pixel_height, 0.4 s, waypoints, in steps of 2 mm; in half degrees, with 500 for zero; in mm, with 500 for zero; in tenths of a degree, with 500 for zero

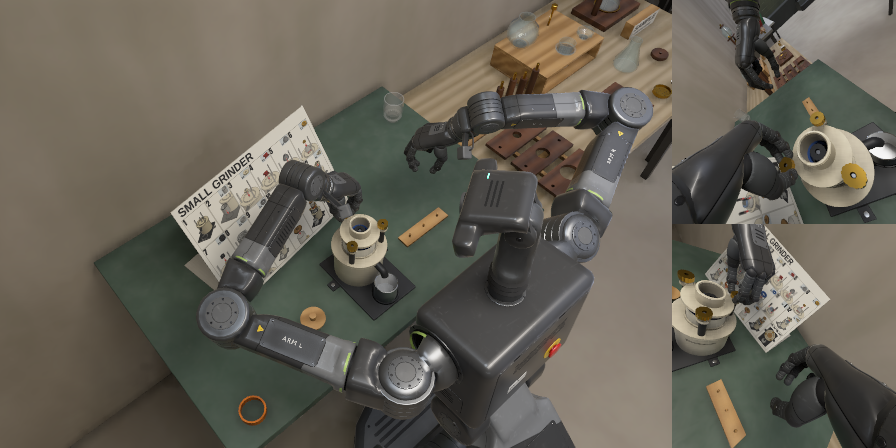R 201 1076 918, 0 100 0, -94 0 33, 26, tips 15 26 124, 24 67 125, 6 67 125, -10 40 66, -22 40 60. L 10 1096 799, 0 100 0, -71 0 -71, 14, tips 18 -32 124, 24 -61 125, 6 -62 125, -10 -43 56, -22 -42 51. Base. Camera 2078, -1 82 57, 100 1 0

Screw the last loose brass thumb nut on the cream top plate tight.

R423166501500500500499t500500500i500500500m500500500r500500500l501500499 L343211491500537500486t493475489i498512495m500511495r500500500l501501501 B500500500
